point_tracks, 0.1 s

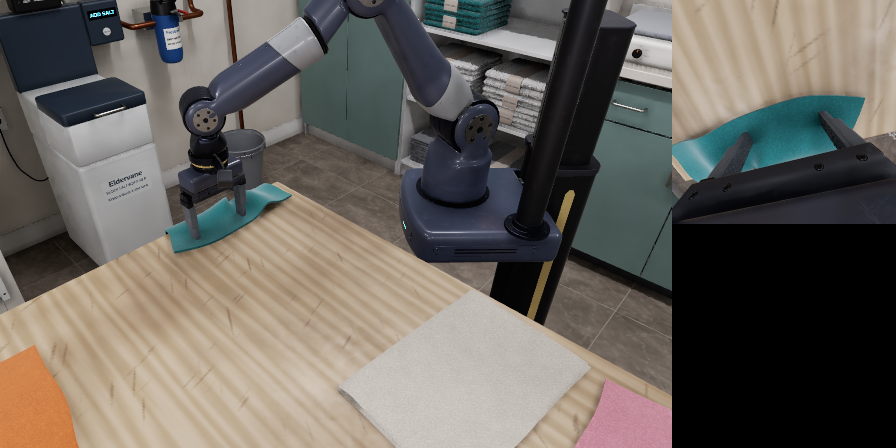R -227 -7 989, -1 82 58, -69 41 -60, 97. Camera 584, 1 -82 -58
0: (209.4, 164.8, 0.919)
1: (241.6, 207.5, 1.024)
2: (191.8, 232.3, 0.954)

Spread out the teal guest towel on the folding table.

0: (210.4, 168.8, 0.926)
1: (242.3, 210.8, 1.030)
2: (192.8, 235.7, 0.961)
